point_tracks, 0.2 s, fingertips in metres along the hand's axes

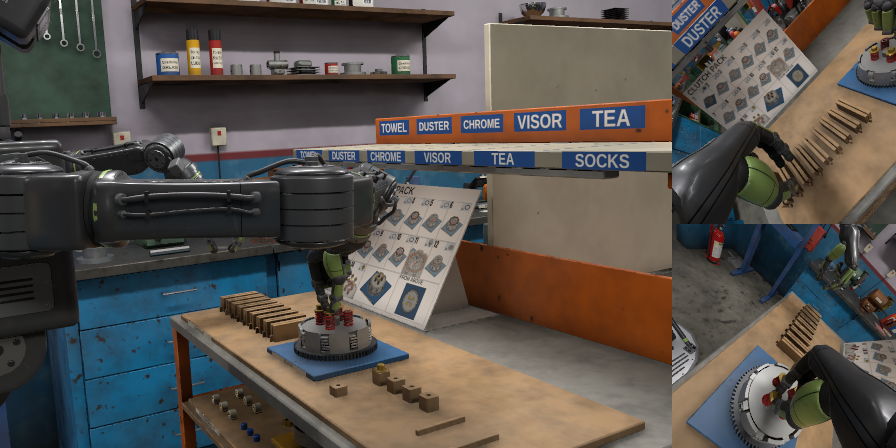R -11 133 1150, 5 99 13, -59 -8 80, 0, tips 15 35 124, 17 55 125, 6 44 66, -9 40 59, -21 41 53. L -231 46 1416, 4 99 12, -97 6 -25, 21, tips 15 -29 125, 24 -65 126, 6 -64 125, -10 -41 66, -21 -39 59. Base. Camera 398, -5 -99 -14
0: (324.6, 231.7, 1.134)
1: (331.8, 303.9, 1.142)
2: (324.8, 301.9, 1.158)
3 thumb: (0.015, 0.035, 0.124)
4 index: (0.017, 0.055, 0.125)
5 middle: (0.006, 0.044, 0.066)
6 ring: (-0.009, 0.040, 0.059)
7 little: (-0.021, 0.041, 0.053)
10: (218.9, 186.9, 1.402)
11: (212.1, 246.1, 1.411)
12: (232.2, 244.6, 1.421)
13 thumb: (0.015, -0.029, 0.125)
14 index: (0.024, -0.065, 0.126)
15 middle: (0.006, -0.064, 0.125)
16 ring: (-0.010, -0.041, 0.066)
17 little: (-0.021, -0.039, 0.059)
base: (0.000, 0.000, 0.000)

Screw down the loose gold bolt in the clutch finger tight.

0: (325.5, 232.9, 1.134)
1: (330.5, 305.6, 1.140)
2: (327.5, 302.8, 1.159)
3 thumb: (0.017, 0.052, 0.118)
4 index: (0.019, 0.040, 0.119)
5 middle: (0.006, 0.045, 0.064)
6 ring: (-0.010, 0.041, 0.057)
7 little: (-0.021, 0.042, 0.051)
10: (219.1, 186.9, 1.403)
11: (212.3, 246.1, 1.411)
12: (232.3, 244.6, 1.422)
14 index: (0.024, -0.064, 0.126)
